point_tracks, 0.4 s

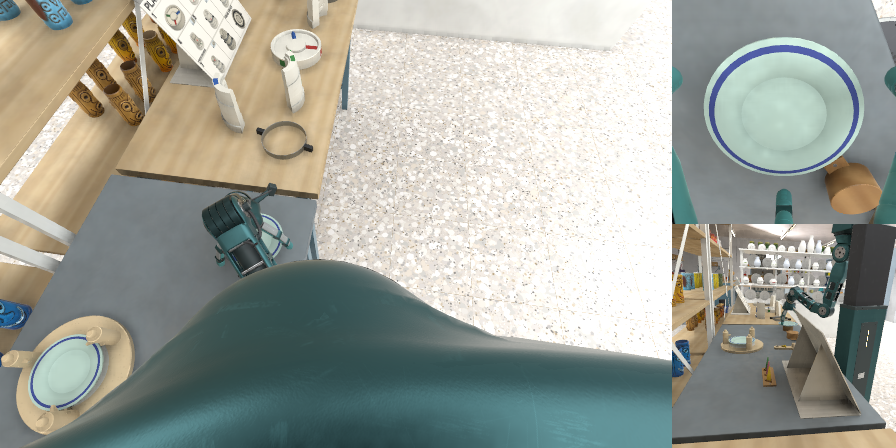R -209 33 777, 0 45 89, 26 86 -43, 148, tips 0 -96 145, 83 48 146, -83 48 145. Base. Camera 775, 0 -45 -89
0: (238.5, 213.2, 0.670)
1: (247.3, 208.0, 0.814)
2: (257.0, 266.7, 0.741)
3: (0.000, -0.096, 0.145)
4: (0.083, 0.048, 0.146)
5: (-0.083, 0.048, 0.145)
base: (0.000, 0.000, 0.000)

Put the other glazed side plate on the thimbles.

0: (239.7, 215.5, 0.679)
1: (248.1, 209.8, 0.823)
2: (257.8, 268.0, 0.750)
4: (0.083, 0.048, 0.145)
5: (-0.083, 0.048, 0.146)
